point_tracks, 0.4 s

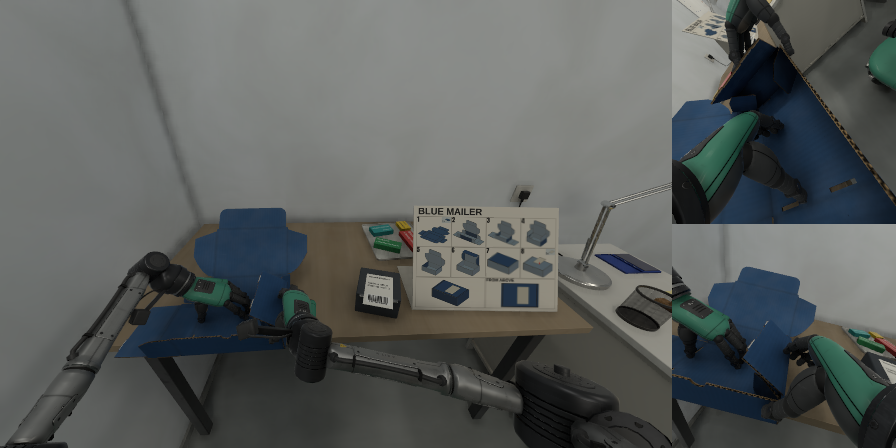R -137 223 537, -48 57 66, 5 -74 67, 87, tips 18 -3 125, 22 100 125, 3 99 125, -13 93 122, -28 94 107. L -302 251 605, -2 79 62, -99 7 -12, 96, tips 15 11 123, 21 -104 125, 4 -104 125, -13 -105 121, -27 -101 104. Base. Camera 1289, 1 -87 -50
0: (296.4, 298.5, 0.458)
1: (272.7, 340.4, 0.501)
2: (282.5, 294.7, 0.573)
3: (0.018, -0.003, 0.125)
4: (0.022, 0.100, 0.125)
5: (0.003, 0.099, 0.125)
6: (-0.013, 0.093, 0.122)
7: (-0.028, 0.094, 0.107)
10: (208.4, 289.0, 0.531)
11: (200.4, 318.5, 0.598)
12: (245.4, 313.4, 0.612)
13: (0.015, 0.011, 0.123)
14: (0.021, -0.104, 0.125)
15: (0.004, -0.104, 0.125)
16: (-0.013, -0.105, 0.121)
17: (-0.027, -0.101, 0.104)
base: (0.000, 0.000, 0.000)

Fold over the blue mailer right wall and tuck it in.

0: (296.3, 300.0, 0.463)
1: (274.0, 338.8, 0.510)
2: (282.2, 299.7, 0.573)
3: (0.015, 0.000, 0.125)
4: (0.021, 0.095, 0.126)
5: (0.004, 0.097, 0.125)
7: (-0.028, 0.094, 0.108)
10: (208.8, 289.3, 0.533)
11: (200.9, 318.7, 0.601)
12: (245.6, 313.6, 0.614)
13: (0.015, 0.012, 0.123)
14: (0.021, -0.105, 0.125)
15: (0.004, -0.105, 0.125)
16: (-0.013, -0.107, 0.121)
17: (-0.028, -0.104, 0.102)
